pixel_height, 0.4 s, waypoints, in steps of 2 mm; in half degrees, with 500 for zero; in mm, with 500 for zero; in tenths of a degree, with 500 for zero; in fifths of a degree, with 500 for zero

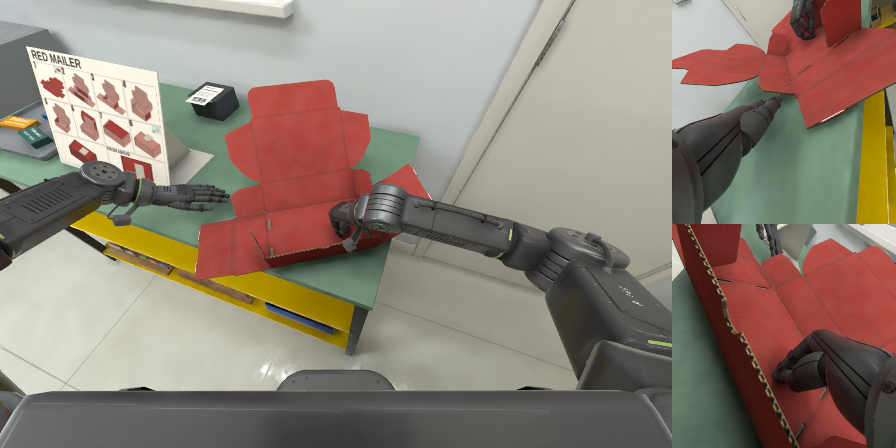R 12 510 337, 0 100 1, -66 -1 75, 0, tips 11 43 101, 18 37 103, 3 41 103, -10 42 102, -24 44 92. L -360 525 400, 16 99 3, -88 16 -44, 25, tips 46 -87 62, 23 -121 81, 4 -129 85, -15 -122 82, -34 -105 70. Base. Head 0 54. Camera 1283, 0 81 58, 100 0 0

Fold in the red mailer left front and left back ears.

R340235382499500500500t507526482i498485490m501491496r500501500l500501500 L214211373501497498500t500500500i500501500r499499499l500500500 B500500500 E500500
